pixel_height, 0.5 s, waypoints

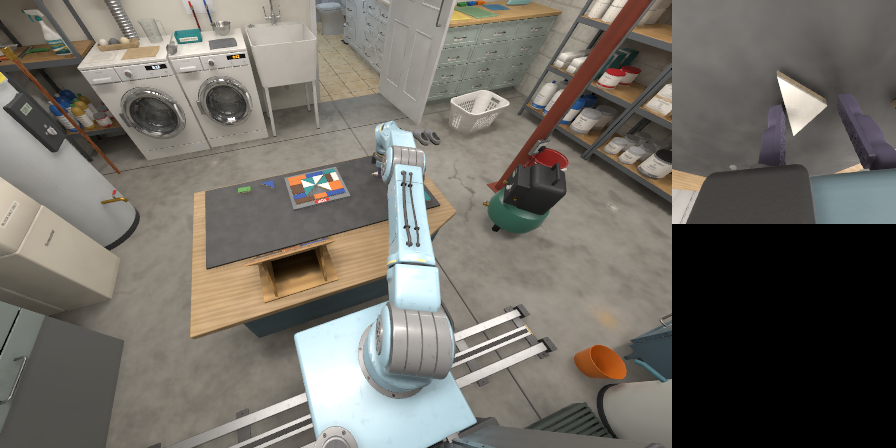R 192 714 811, 0 100 0, 34 0 94, 45. Base. Camera 744, 0 80 60, 100 0 0

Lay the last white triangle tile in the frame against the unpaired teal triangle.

R379173030499500500486 B500501500
